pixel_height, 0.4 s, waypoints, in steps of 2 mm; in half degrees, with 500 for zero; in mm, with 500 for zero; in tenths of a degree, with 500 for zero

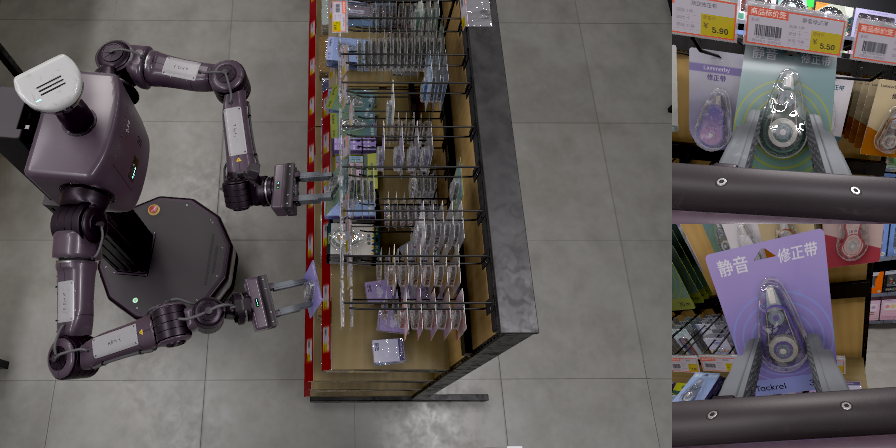R -50 1274 336, 94 18 28, 26 11 -96, 40. L 1 1200 560, 97 -23 -2, -3 -4 -100, 41. Base. Camera 2490, 2 93 37, 100 -2 0

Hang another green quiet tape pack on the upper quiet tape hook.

R303293608500500500494 L332187641500500500493 B500500500
